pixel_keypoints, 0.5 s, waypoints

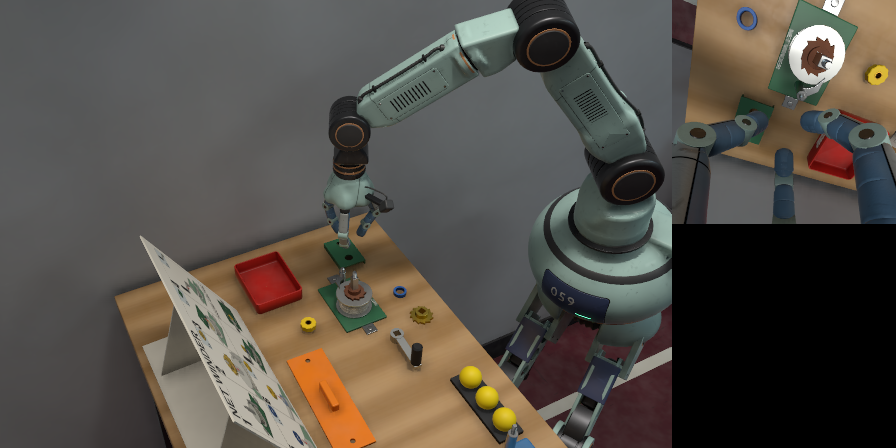R 25 17 1482, 0 76 65, -95 20 -23, 34, tips 0 -24 147, 21 13 147, -23 13 147. Base. Camera 1118, 0 -76 -65

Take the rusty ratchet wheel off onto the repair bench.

R517500485528565487505577484t500501500i499498500m503499500
